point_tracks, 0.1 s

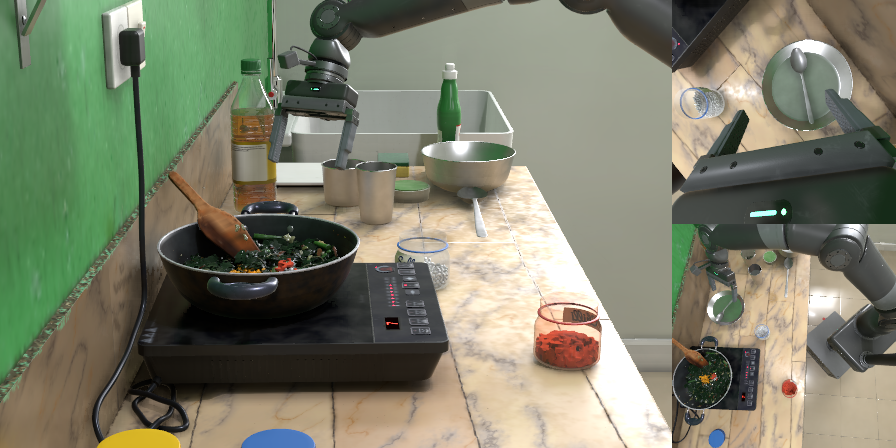R -45 -105 1776, -21 96 -16, -89 -12 44, 110. Camera 559, -1 -96 -28
0: (322.3, 85.4, 1.795)
1: (342.8, 160.9, 1.747)
2: (271.0, 153.1, 1.804)

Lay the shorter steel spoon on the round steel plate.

done
